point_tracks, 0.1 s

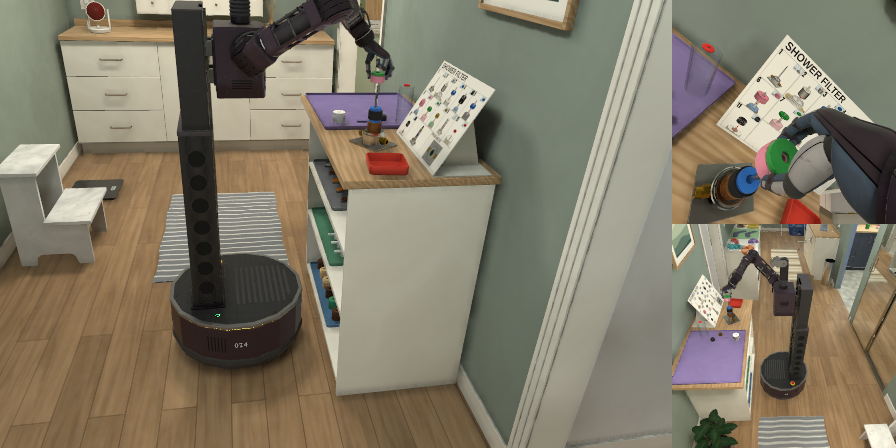R 137 -489 1745, -5 88 47, 99 0 10, 41, tips 14 13 105, 20 66 105, 5 67 105, -8 34 49, -18 33 44. Base. Camera 1463, 5 -88 -46
0: (379.8, 36.5, 1.689)
1: (367.5, 74.4, 1.742)
2: (385.7, 74.9, 1.748)
3: (0.014, 0.013, 0.105)
4: (0.020, 0.066, 0.105)
5: (0.005, 0.067, 0.105)
6: (-0.008, 0.034, 0.049)
7: (-0.018, 0.033, 0.044)
base: (0.000, 0.000, 0.000)

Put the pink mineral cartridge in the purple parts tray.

0: (377.7, 36.8, 1.736)
1: (367.9, 73.8, 1.789)
2: (381.3, 74.0, 1.796)
3: (0.013, 0.023, 0.104)
4: (0.019, 0.063, 0.105)
5: (0.006, 0.061, 0.104)
6: (-0.008, 0.035, 0.048)
7: (-0.018, 0.034, 0.043)
